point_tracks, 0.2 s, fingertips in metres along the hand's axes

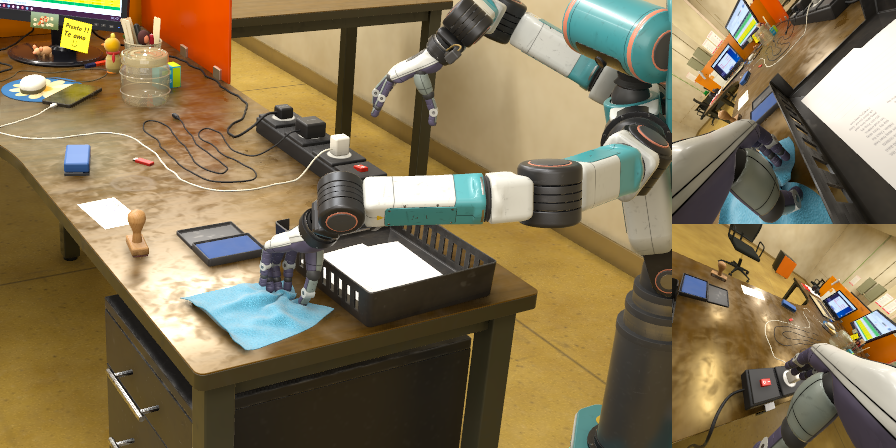R 131 -211 2172, -5 91 41, -96 -15 22, 93, tips 15 -10 122, 21 103 119, 4 105 123, -13 105 119, -28 101 98. L -68 109 1812, -13 93 34, 59 35 -72, 37, tips 15 -21 122, 21 -73 123, 4 -74 123, -12 -75 120, -27 -76 107. Camera 858, 5 -91 -41
0: (407.1, 54.2, 2.123)
1: (431.0, 118.2, 2.160)
2: (374.0, 110.6, 2.185)
3 thumb: (0.015, -0.010, 0.122)
4 index: (0.021, 0.103, 0.119)
5 middle: (0.004, 0.105, 0.123)
6 ring: (-0.013, 0.105, 0.119)
7 little: (-0.028, 0.101, 0.098)
10: (301.6, 221.2, 1.771)
11: (303.0, 297.3, 1.791)
12: (282.9, 283.3, 1.833)
13 thumb: (0.015, -0.021, 0.122)
14 index: (0.021, -0.073, 0.123)
15 middle: (0.004, -0.074, 0.123)
16 ring: (-0.012, -0.075, 0.120)
17 little: (-0.027, -0.076, 0.107)

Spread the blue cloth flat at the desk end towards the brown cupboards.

0: (407.3, 54.1, 2.122)
1: (431.2, 118.1, 2.159)
2: (374.2, 110.5, 2.184)
10: (301.8, 223.8, 1.772)
11: (303.8, 300.0, 1.792)
12: (283.5, 286.0, 1.834)
14 index: (0.021, -0.074, 0.123)
17 little: (-0.027, -0.076, 0.108)
